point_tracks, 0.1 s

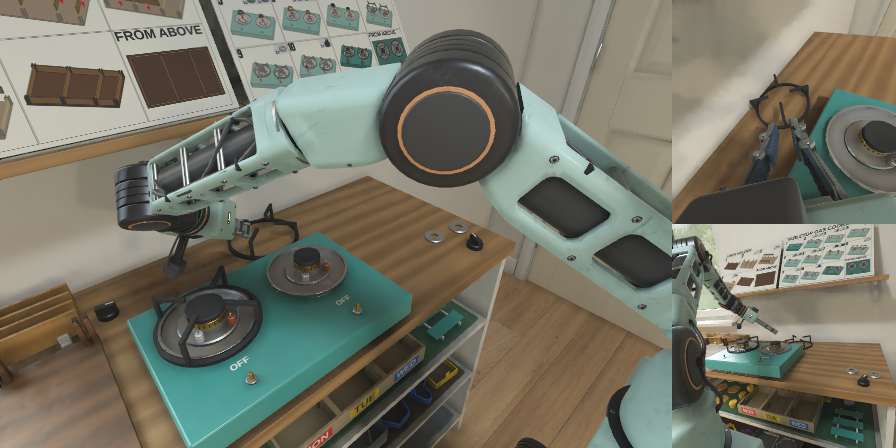R -190 12 721, 11 15 98, 99 4 -12, 22. Base. Camera 1291, -2 -85 -53
0: (207.0, 219.2, 0.603)
1: (224.6, 228.8, 0.724)
2: (245.5, 229.8, 0.719)
base: (0.000, 0.000, 0.000)

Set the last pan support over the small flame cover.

0: (220.5, 208.5, 0.656)
1: (233.7, 221.6, 0.775)
2: (253.4, 222.5, 0.771)
